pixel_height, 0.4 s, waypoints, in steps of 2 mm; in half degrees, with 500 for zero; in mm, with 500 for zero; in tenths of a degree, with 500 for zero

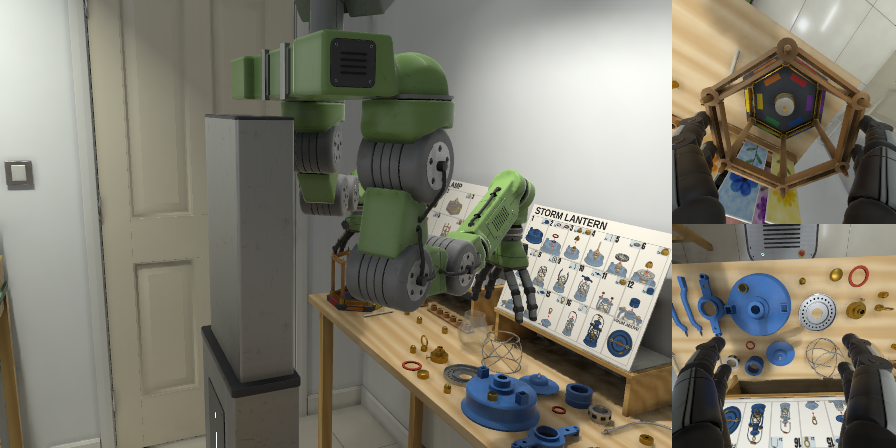R 374 416 1174, 0 100 0, -39 0 92, 126, tips 18 -74 147, 18 74 147, -18 74 147, -18 -74 147. L 82 477 1785, 1 100 0, -79 1 61, 126, tips 18 86 139, 18 -85 140, -18 -85 140, -18 86 139. Base. Camera 1431, 0 20 98, 100 -2 0

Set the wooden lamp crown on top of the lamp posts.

R510304508500500500490t500509500i500491500m500491500r500509500 L358257477500500500499t500498501i500503502m500503502r500497502 B500500500
